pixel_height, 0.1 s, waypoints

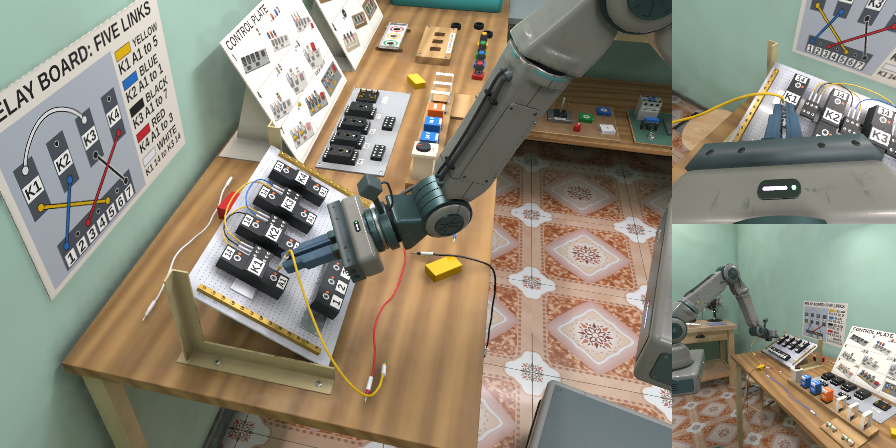R -68 570 606, -93 34 -13, -22 -23 95, 5. Base. Camera 708, -1 64 77, 100 1 0

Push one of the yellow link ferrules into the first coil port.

R290261137500500500495 B500500500
